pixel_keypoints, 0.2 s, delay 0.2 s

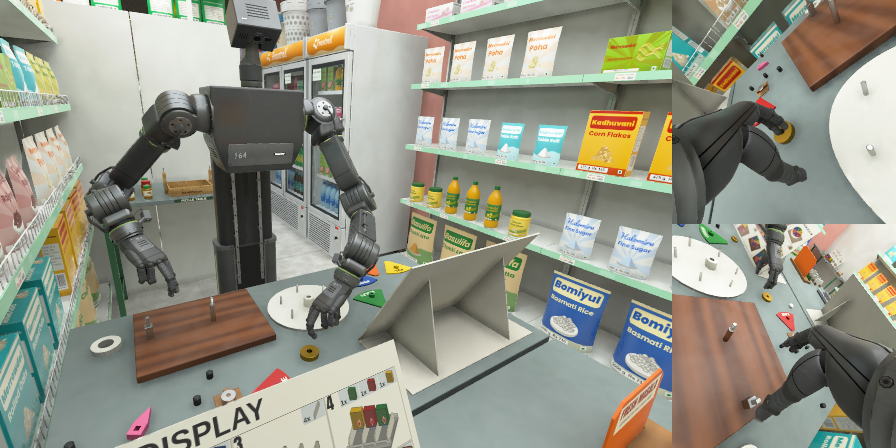R -400 136 765, -3 95 32, 91 16 -38, 81, tips 13 -11 103, 20 89 104, 5 89 105, -8 34 56, -18 33 50. L -27 245 816, -3 95 32, 76 -19 62, 58, tips 13 -4 105, 20 -75 106, 5 -75 106, -8 -34 56, -18 -33 50. Base. Camera 540, 3 -95 -32

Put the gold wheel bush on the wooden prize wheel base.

R314515500306582500338597500t500500500i500500500m500500500r500500500l500500500 L478592461492651467463672459t500500500i500500500m500500499r500500500l500500500 B500500500
